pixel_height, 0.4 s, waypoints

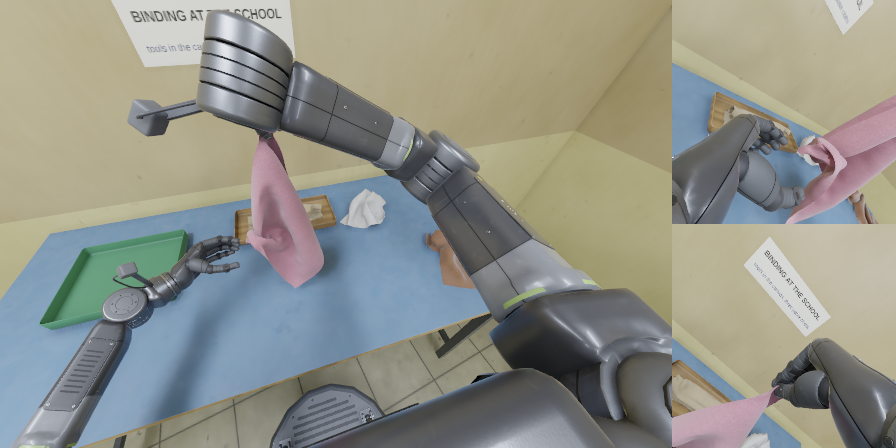R -128 183 402, 0 87 49, -35 -46 82, 0, tips 14 43 125, 23 49 125, 4 50 125, -12 47 122, -28 50 110. L -260 478 350, 95 18 27, 28 -1 -96, 60, tips 15 -9 124, 21 -84 125, 4 -85 125, -13 -84 121, -27 -87 109. Base. Camera 664, 0 73 69, 100 0 0

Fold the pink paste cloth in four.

R263130481t503517494i498491496m501496498r500500500l500500500 L233252186500500500499t500501500i500500500m500500500r500500500l500500500 B500500500
